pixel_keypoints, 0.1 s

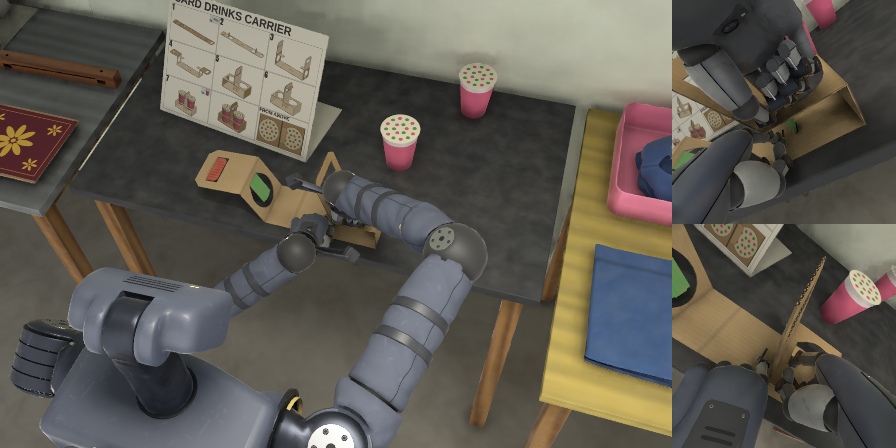R 16 20 1531, -9 75 65, 33 -59 73, 0, tips 33 78 96, 29 110 121, 5 40 64, -10 37 59, -22 37 54. L -32 49 1584, 7 44 89, -13 89 -43, 0, tips 33 -78 94, 29 -110 122, 5 -40 64, -10 -38 59, -22 -38 55. Base. Camera 2104, -4 -59 -81

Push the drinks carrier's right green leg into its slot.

R512447502505519502508510502t500497503i501500500m500500500r500500501l500500500 L479496502484539501485528502t500500501i500504501m500500500r500500500l500500500 B500500500
